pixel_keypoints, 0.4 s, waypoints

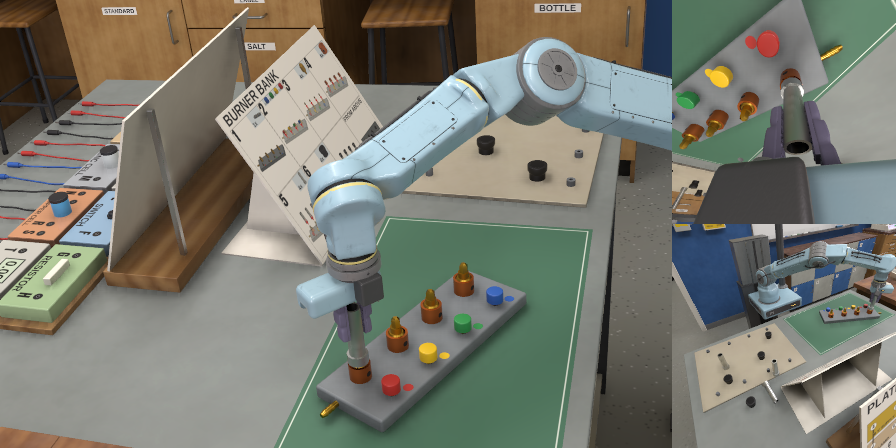R 33 132 1223, 11 85 52, -86 34 -38, 21. Base. Camera 860, -11 -85 -52

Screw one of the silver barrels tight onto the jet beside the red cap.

R516537499536644495513653504 B500500500
